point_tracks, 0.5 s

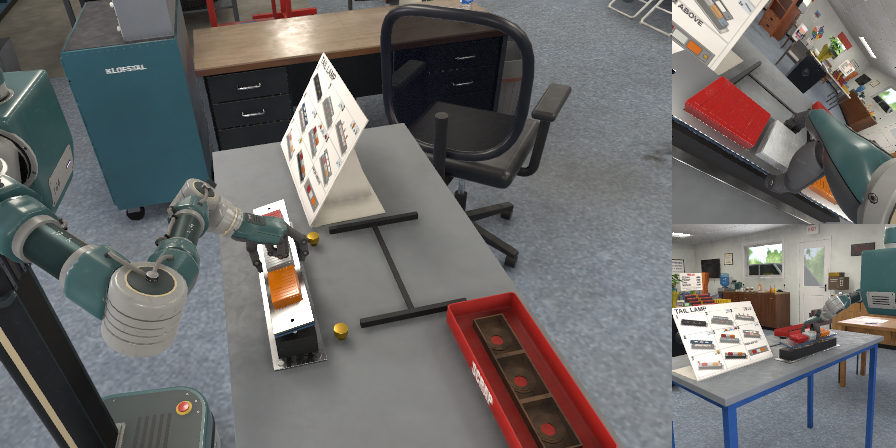R -114 74 1129, 25 78 57, 95 -32 2, 71, tips 15 4 124, 24 89 125, 6 89 125, -10 43 56, -22 41 51. Base. Camera 828, -5 -78 -62
0: (260.2, 212.6, 1.061)
1: (258.6, 265.9, 1.129)
2: (300.4, 251.6, 1.130)
3: (0.015, 0.004, 0.124)
4: (0.024, 0.089, 0.125)
5: (0.006, 0.089, 0.125)
6: (-0.010, 0.043, 0.056)
7: (-0.022, 0.041, 0.051)
base: (0.000, 0.000, 0.000)

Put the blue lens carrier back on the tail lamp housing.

0: (272.6, 210.3, 1.064)
1: (261.9, 262.6, 1.126)
2: (298.2, 256.0, 1.137)
3: (0.014, 0.023, 0.124)
4: (0.023, 0.080, 0.125)
5: (0.007, 0.079, 0.124)
6: (-0.011, 0.042, 0.056)
7: (-0.021, 0.041, 0.051)
